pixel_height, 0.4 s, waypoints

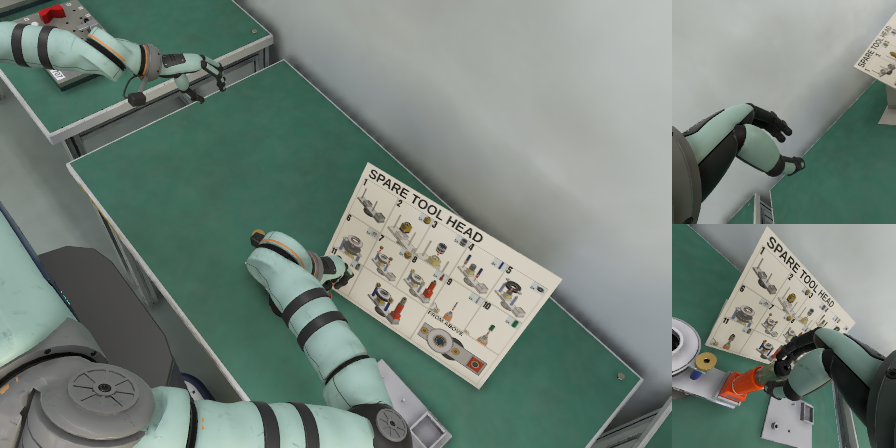R 64 866 439, 0 100 -1, 89 0 46, 32, tips 12 17 104, 20 62 106, 5 62 105. L -174 758 798, 43 89 11, -79 43 -44, 34, tips 13 -16 105, 20 -62 106, 5 -62 105. Base. Camera 1080, 8 83 55, 100 -10 0

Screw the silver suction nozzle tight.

R324285214501456500501t500499500i501500500m500500500 L209090321500500500499t500500500 B500500500
